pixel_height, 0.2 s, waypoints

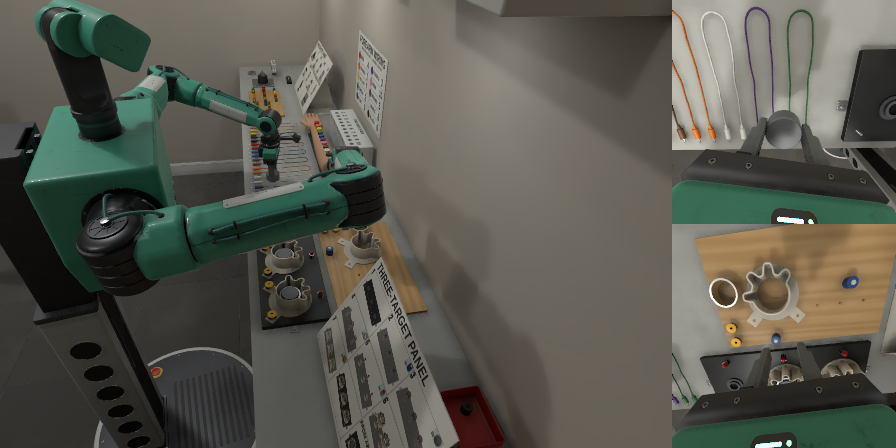R 47 754 958, 0 100 0, 26 0 -97, 38. L -207 816 1309, 0 100 0, 0 0 -100, 49. Base. Camera 900, 2 62 78, 100 -3 0

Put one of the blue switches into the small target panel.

R332224120500483500500 L272173084500500500490
